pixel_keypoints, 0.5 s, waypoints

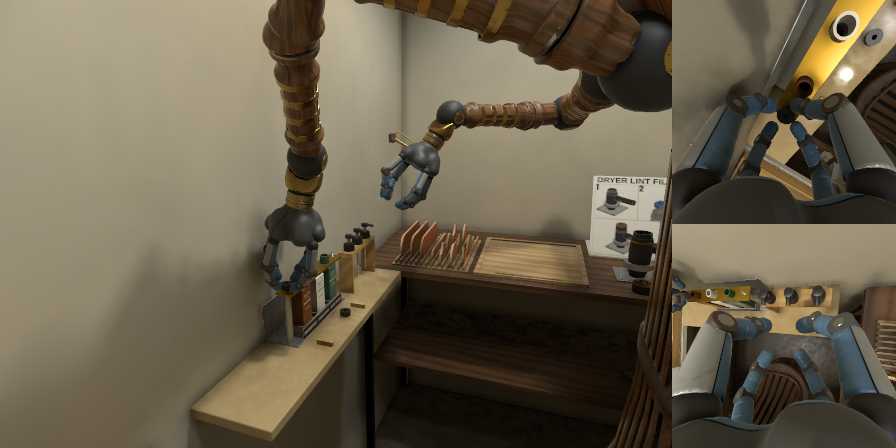R 170 -74 1342, -55 83 13, 77 44 45, 54, tips 0 -37 178, 37 0 179, 0 37 179, -37 0 179. L -112 124 1038, -19 92 35, 64 -16 75, 34, tips 0 27 179, 27 0 179, 0 -26 179, -27 0 179. Base. Camera 552, -4 -96 -27

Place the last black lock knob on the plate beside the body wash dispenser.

R564478387525523405548535417t500500500i500500500m500500500r500500500 L458508500457577498442584503t500500500i500500499m500500500r500500499 B500500500
